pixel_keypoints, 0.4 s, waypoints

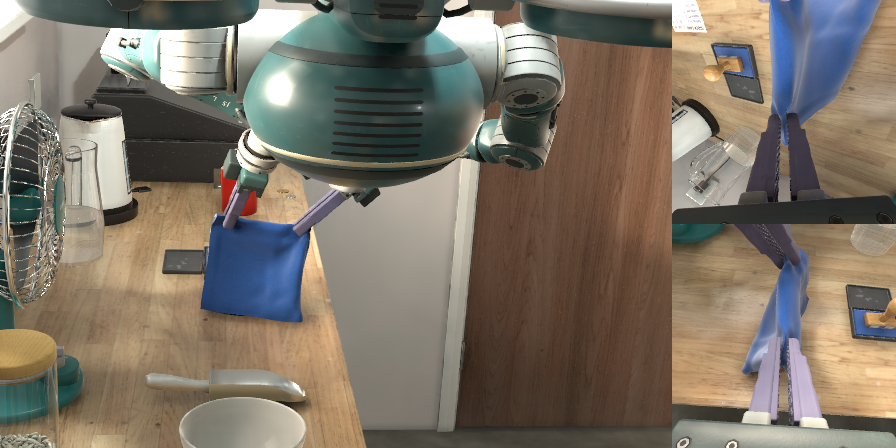R -56 4 1746, -76 64 14, -10 -33 94, 7. L -170 -11 1723, -36 63 69, 6 75 -66, 7. Camera 697, 5 -95 -31

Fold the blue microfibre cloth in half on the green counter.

R519447510464519510463512508 L418418508394499508394484506
